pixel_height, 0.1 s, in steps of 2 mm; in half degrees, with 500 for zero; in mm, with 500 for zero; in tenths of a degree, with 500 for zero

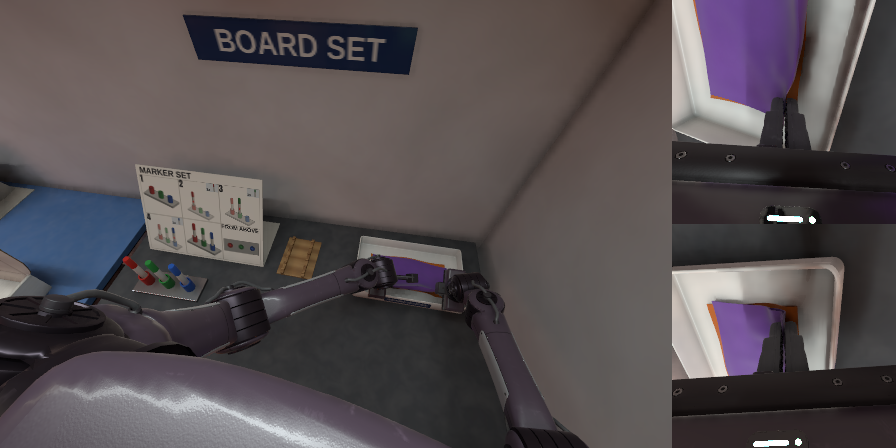R 329 817 375, 7 93 37, -16 37 -91, 3. L 126 816 413, 7 93 37, -16 37 -91, 2. Base. Camera 1650, 0 79 62, 100 0 0

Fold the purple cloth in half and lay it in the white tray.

R442291417500500500519 L375280417500500500520 B500500500
